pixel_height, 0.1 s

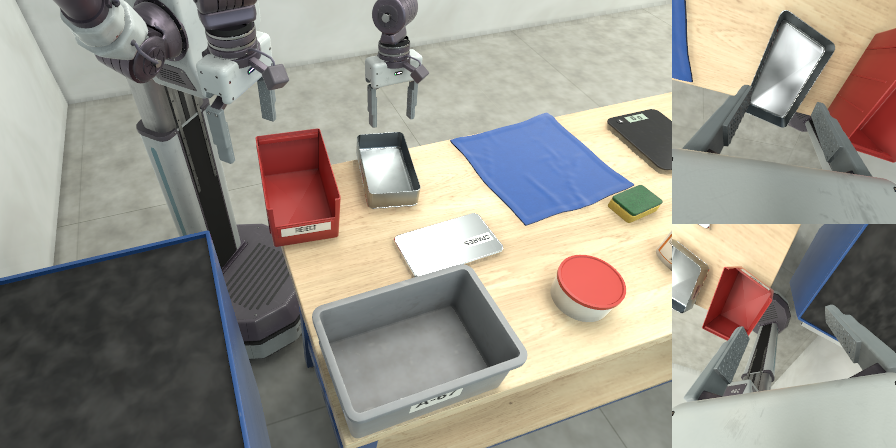R -134 453 586, 0 100 0, -46 0 -89, 104. L 124 635 870, 5 99 -14, -94 0 -34, 80. Camera 804, 0 75 66, 100 0 0

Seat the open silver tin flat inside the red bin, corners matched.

R248131351500500500500 L387139111495523499500
